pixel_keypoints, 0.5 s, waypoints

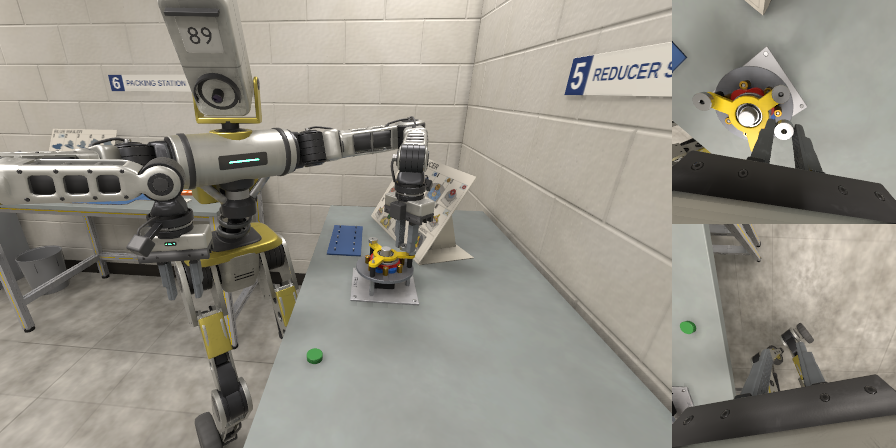R -275 122 590, -1 93 38, -99 6 -15, 34. L 168 50 784, 0 93 37, 58 30 -75, 25. Base. Camera 485, 1 -93 -38

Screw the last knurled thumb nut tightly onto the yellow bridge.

R338508500 L540468492542542499532535486 B500500500
